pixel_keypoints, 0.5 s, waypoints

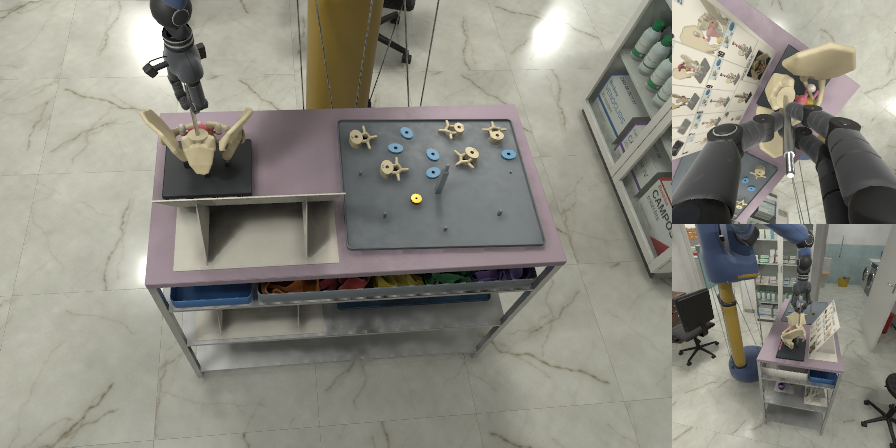R -328 -277 1275, -6 50 86, -54 -74 39, 0, tips 0 -10 175, 15 11 178, -15 3 175. Base. Camera 2159, 6 -50 -86

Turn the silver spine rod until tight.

R348264497355326497359318498t500512494i500489495m500497498 B500500500
